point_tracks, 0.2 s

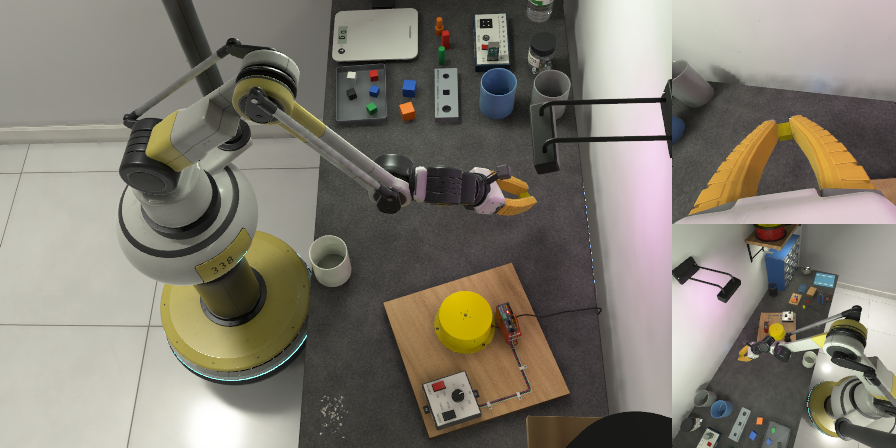R 411 -60 1669, 78 6 62, 33 81 -49, 17. Camera 2303, -12 -47 -87
0: (489.2, 190.8, 1.595)
1: (521.9, 188.6, 1.678)
2: (529.6, 202.2, 1.660)

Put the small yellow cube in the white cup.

0: (479.3, 191.3, 1.580)
1: (513.1, 190.8, 1.662)
2: (518.1, 198.9, 1.651)
